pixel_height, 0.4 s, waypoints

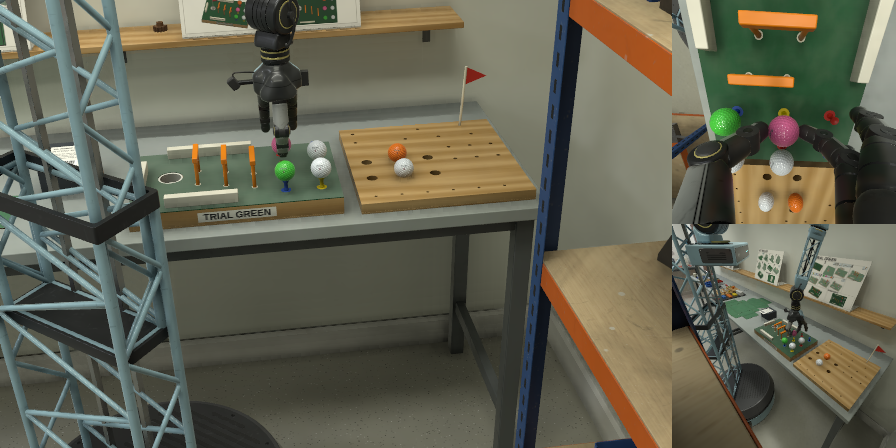R -141 741 1663, 0 100 0, -12 0 99, 38, tips 0 -32 176, 30 94 176, 0 29 177, -30 95 176. Base. Camera 832, -2 50 87, 100 3 0

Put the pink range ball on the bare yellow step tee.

R281145078500500500486t500508498i500500500m500488497r500501500 B500500500
